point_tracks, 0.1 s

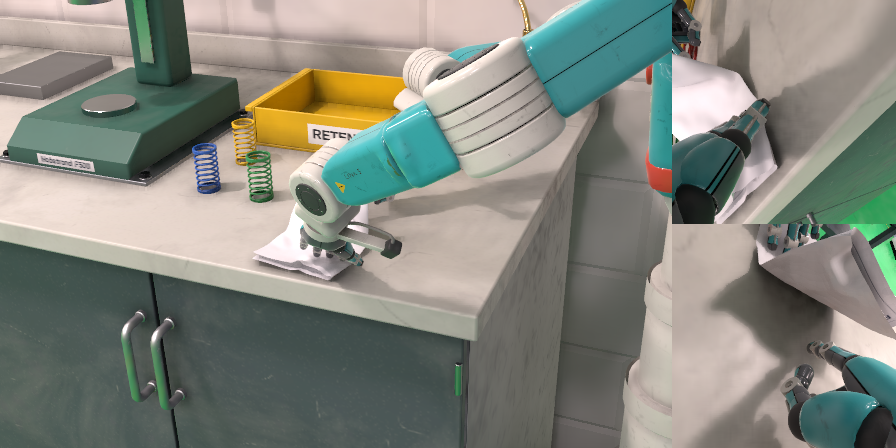R 72 -24 1077, 17 86 49, -91 32 -25, 0, tips 20 55 58, 17 92 67, 3 27 42, -7 24 39, -14 25 36. L -15 70 915, -24 92 32, -17 29 -94, 22, tips 36 -69 49, 18 -97 61, 2 -103 64, -11 -96 64, -26 -82 55. Camera 1324, -4 -89 -45
0: (379.3, 114.6, 1.019)
1: (400.6, 201.2, 1.080)
2: (386.0, 206.3, 1.075)
3: (0.020, 0.055, 0.058)
4: (0.017, 0.092, 0.067)
5: (0.003, 0.027, 0.042)
6: (-0.007, 0.024, 0.039)
7: (-0.014, 0.025, 0.036)
10: (348.7, 183.6, 0.876)
11: (316.9, 297.3, 0.895)
12: (324.2, 283.0, 0.934)
13: (0.036, -0.069, 0.049)
14: (0.018, -0.097, 0.061)
15: (0.002, -0.103, 0.064)
16: (-0.011, -0.096, 0.064)
17: (-0.026, -0.082, 0.055)

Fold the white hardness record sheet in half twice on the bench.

0: (379.4, 114.6, 1.019)
1: (400.7, 201.2, 1.080)
2: (386.1, 206.3, 1.075)
6: (-0.006, 0.024, 0.039)
7: (-0.014, 0.024, 0.036)
10: (349.4, 186.7, 0.879)
11: (317.7, 300.0, 0.897)
12: (324.5, 287.6, 0.933)
13: (0.037, -0.068, 0.049)
14: (0.020, -0.092, 0.066)
15: (0.008, -0.100, 0.066)
17: (-0.027, -0.082, 0.056)
